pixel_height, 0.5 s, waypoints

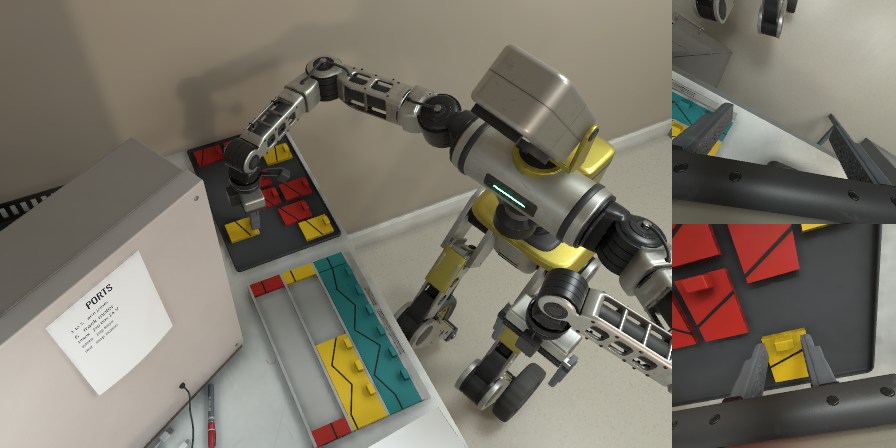R -191 1136 885, 0 100 0, 41 0 -91, 38. L 339 979 460, 0 100 0, 69 0 -72, 110. Base. Camera 1176, 1 80 61, 100 -1 0

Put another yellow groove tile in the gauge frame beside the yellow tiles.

R251219029500501500500 L525355197 B500500500
